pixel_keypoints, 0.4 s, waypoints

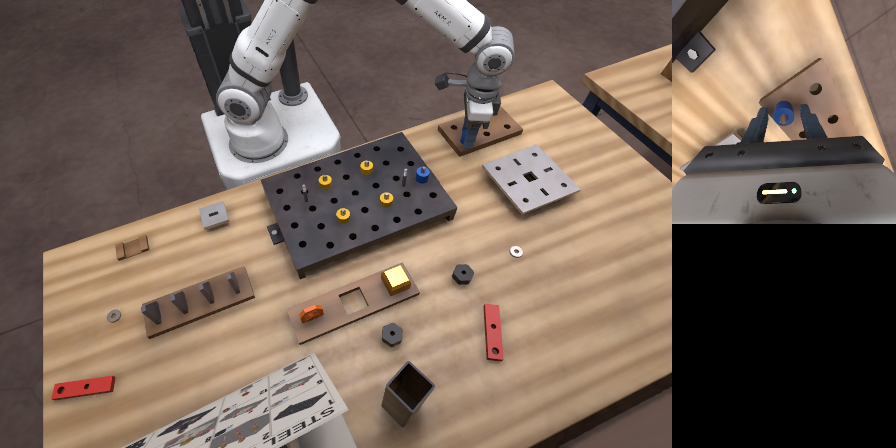R 318 -214 971, 4 55 83, 13 -83 54, 46. Base. Camera 1522, -5 -55 -83

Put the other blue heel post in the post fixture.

R641306501629372514629362488
